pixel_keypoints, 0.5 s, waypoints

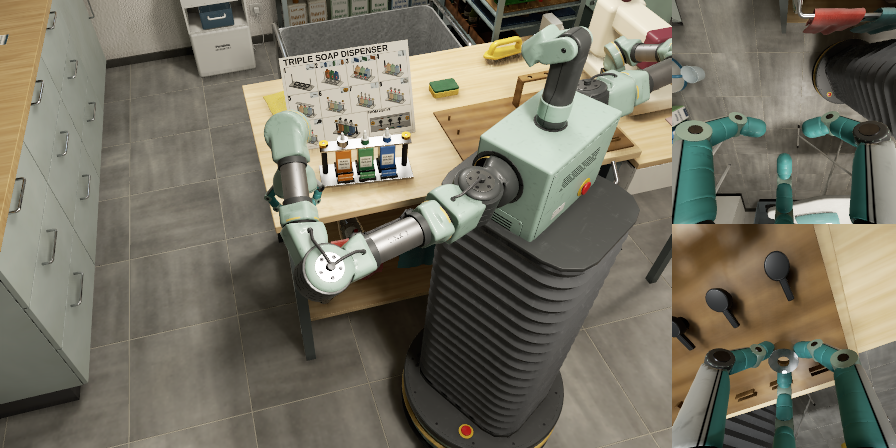R 851 -349 1860, 4 67 74, 75 47 -47, 26, tips 0 -21 146, 18 11 146, -18 11 146. L -81 -17 1260, 4 67 74, 73 -53 44, 44, tips 0 30 132, 26 -15 133, -26 -15 133. Base. Camera 1231, -4 -67 -74

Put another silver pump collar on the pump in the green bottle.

R716290470702338467713339477t500518491i478487486m522487487 L457428500472477499453497501t500500500i500500500m500500500 B500500500
